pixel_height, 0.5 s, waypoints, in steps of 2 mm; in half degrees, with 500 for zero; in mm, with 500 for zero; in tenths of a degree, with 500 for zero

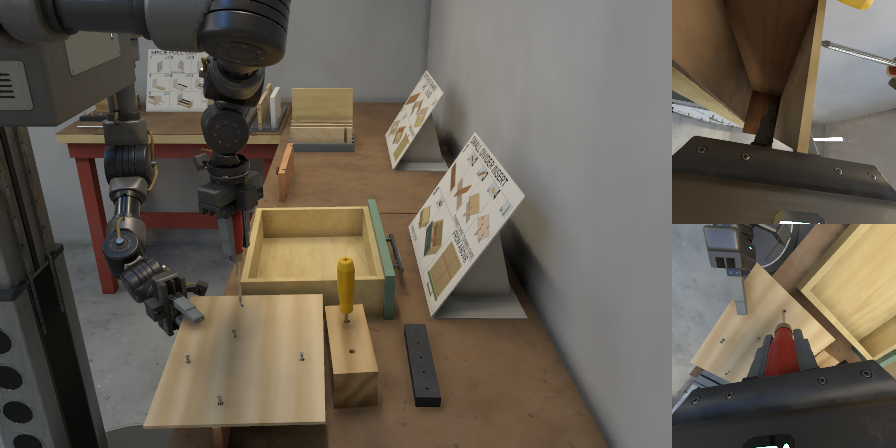R -175 450 881, 2 100 -1, 54 0 84, 27. L -245 581 827, 67 0 -74, 0 -100 0, 22. Base. Camera 1469, 0 42 91, 100 0 0

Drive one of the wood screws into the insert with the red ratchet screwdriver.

R235246507501642500473 L197324444500500500500 B500500500
